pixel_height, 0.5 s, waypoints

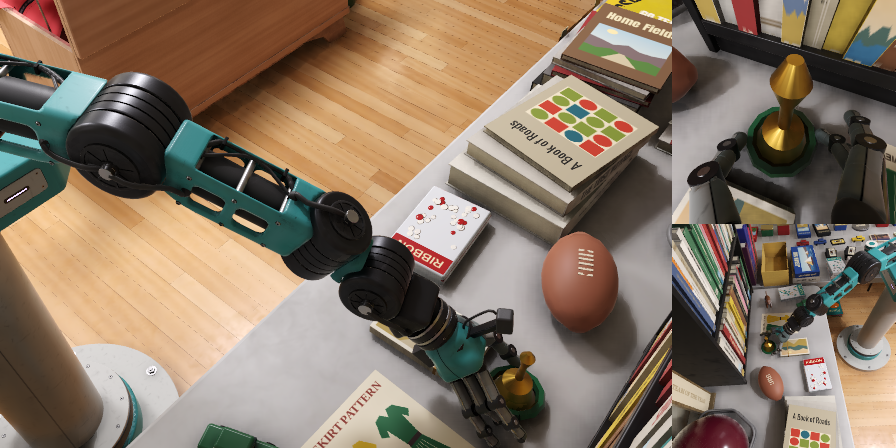R 207 735 367, 73 62 -29, -28 -11 -95, 70, tips 0 -46 122, 19 65 122, 0 38 123, -19 65 122. Camera 756, 0 76 65, 100 1 0

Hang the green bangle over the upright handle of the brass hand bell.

R508390018500500500503t500498500i500500500m500501500r500500500
